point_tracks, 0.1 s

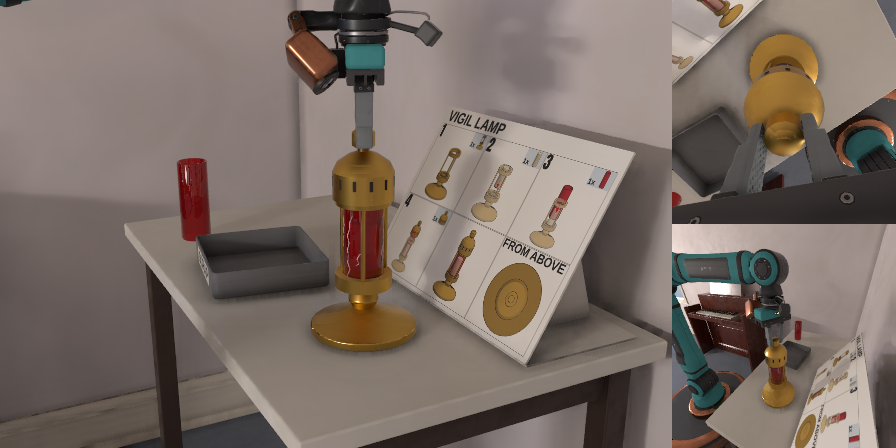R 37 -116 1051, 1 95 30, 1 30 -95, 31. Camera 482, -1 -95 -30
0: (362.6, 42.0, 1.015)
1: (362.0, 131.4, 1.075)
2: (363.7, 138.9, 1.026)

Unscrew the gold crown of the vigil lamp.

0: (362.0, 42.4, 1.014)
1: (361.1, 130.5, 1.082)
2: (363.1, 140.4, 1.020)
